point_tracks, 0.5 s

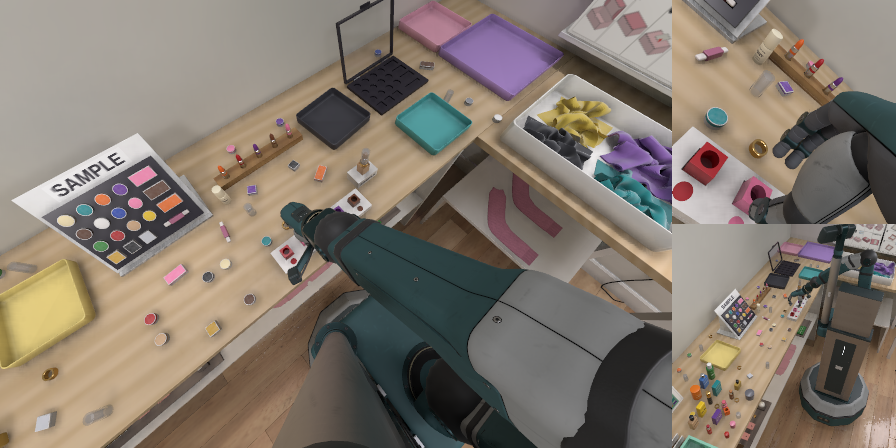R -86 20 563, -4 36 93, -62 -74 26, 42, tips 15 18 125, 21 75 125, 4 75 125. Base. Head 52 69. Camera 606, 0 -36 -93
0: (293.0, 210.4, 0.451)
1: (306.8, 241.1, 0.555)
2: (291.5, 221.6, 0.571)
3: (0.015, 0.018, 0.125)
4: (0.021, 0.075, 0.125)
5: (0.004, 0.075, 0.125)
base: (0.000, 0.000, 0.000)
head: (0.900, 1.200)

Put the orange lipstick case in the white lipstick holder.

0: (274.4, 211.5, 0.397)
1: (296.6, 244.3, 0.501)
2: (277.8, 224.7, 0.517)
